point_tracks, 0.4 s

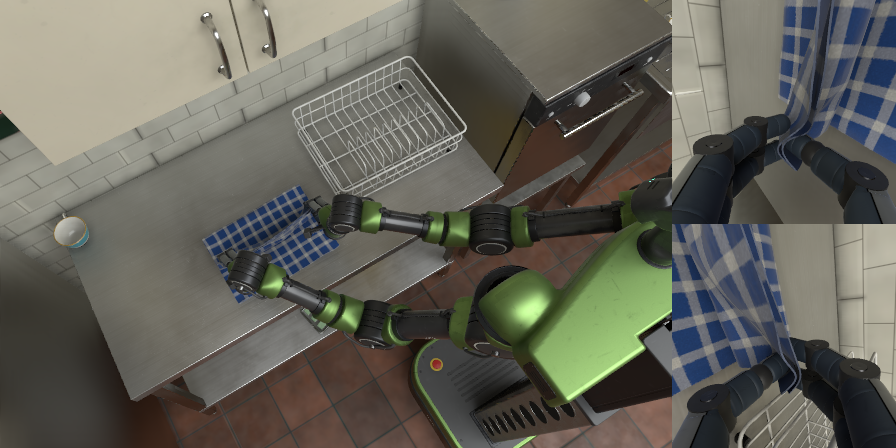R -65 -44 1510, -49 -34 81, -28 -81 -51, 0, tips 0 -4 145, 12 7 148, -12 3 147. L -288 95 1453, -51 -30 81, 32 80 50, 0, tips 0 8 145, 12 -4 147, -12 -4 146. Camera 2360, -3 -41 -91
0: (332.3, 221.8, 1.413)
1: (312.3, 210.1, 1.515)
2: (310.1, 204.1, 1.505)
3: (0.000, -0.004, 0.145)
4: (0.012, 0.007, 0.148)
5: (-0.012, 0.003, 0.147)
10: (242.9, 276.0, 1.356)
11: (227.8, 261.9, 1.458)
12: (224.6, 256.1, 1.448)
13: (0.000, 0.008, 0.145)
14: (0.012, -0.004, 0.147)
15: (-0.012, -0.004, 0.146)

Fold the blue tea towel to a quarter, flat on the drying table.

0: (323.1, 194.5, 1.387)
1: (297.7, 179.1, 1.473)
2: (295.7, 173.3, 1.460)
3: (0.000, 0.018, 0.133)
4: (0.012, -0.012, 0.139)
5: (-0.012, -0.014, 0.138)
10: (227.9, 250.0, 1.325)
11: (209.7, 231.3, 1.416)
12: (206.3, 225.9, 1.403)
13: (0.000, -0.013, 0.134)
14: (0.012, 0.014, 0.138)
15: (-0.012, 0.012, 0.139)
